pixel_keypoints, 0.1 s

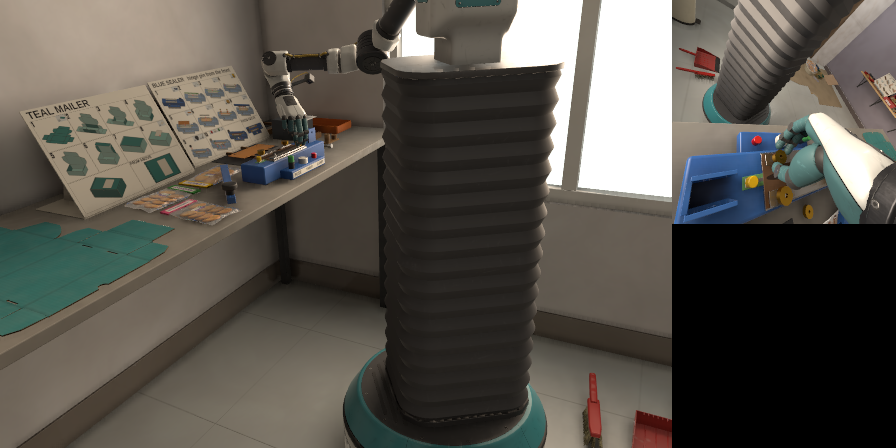R -115 -256 1706, 5 92 38, 43 32 -84, 19, tips 15 30 124, 24 64 125, 6 63 124, -10 43 56, -22 42 51. Base. Camera 1277, -5 -92 -38

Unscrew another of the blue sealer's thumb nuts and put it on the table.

R459316500461371503462377497t499499499i500504500m500504500r500500500l500500499 B500500500
